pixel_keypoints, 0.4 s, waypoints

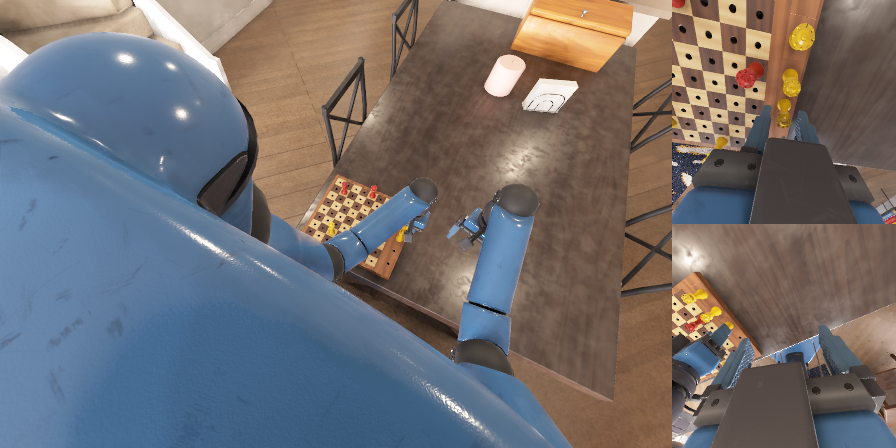R 356 57 761, 0 45 89, 72 62 -31, 94. L 218 20 916, -1 45 89, 89 41 -20, 36. Camera 911, 0 -45 -89

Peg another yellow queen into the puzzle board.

R652501500 L574486517573517515557506515
